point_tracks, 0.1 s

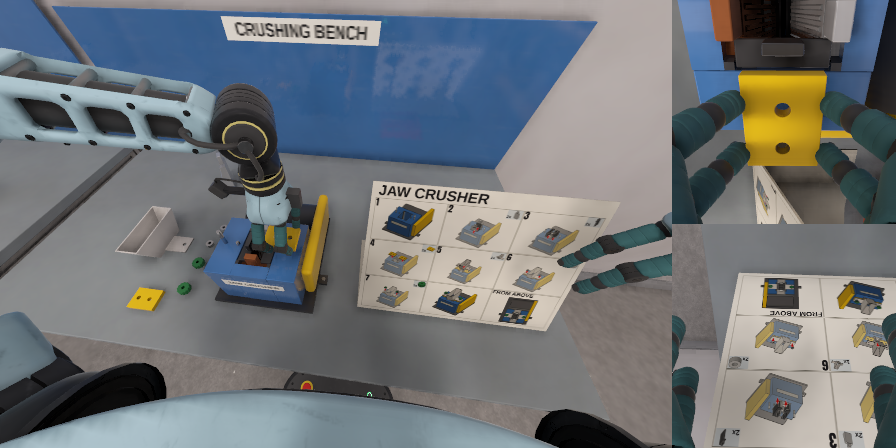R 387 69 294, 0 61 79, -100 -7 5, 112, tips 19 -66 131, 19 66 131, -19 66 131, -19 -66 131. L -102 21 430, 0 60 80, 13 -79 60, 42, tips 18 28 131, 19 -30 131, -19 -30 131, -19 29 131. Camera 547, 0 -61 -80
0: (771.3, 218.7, 0.199)
1: (684.2, 279.9, 0.290)
2: (577.1, 271.7, 0.298)
3: (0.019, -0.066, 0.131)
4: (0.019, 0.066, 0.131)
5: (-0.019, 0.066, 0.131)
6: (-0.019, -0.066, 0.131)
10: (266.6, 188.7, 0.334)
11: (286.1, 221.5, 0.448)
12: (277.3, 248.1, 0.411)
13: (0.018, 0.028, 0.131)
14: (0.019, -0.030, 0.131)
15: (-0.019, -0.030, 0.131)
16: (-0.019, 0.029, 0.131)

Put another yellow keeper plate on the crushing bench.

0: (771.3, 218.8, 0.199)
1: (684.2, 280.0, 0.290)
2: (577.1, 271.7, 0.298)
10: (265.2, 185.0, 0.328)
11: (284.4, 222.1, 0.438)
12: (277.5, 242.4, 0.409)
13: (0.018, 0.014, 0.127)
14: (0.019, -0.007, 0.124)
15: (-0.019, -0.008, 0.124)
16: (-0.019, 0.008, 0.125)
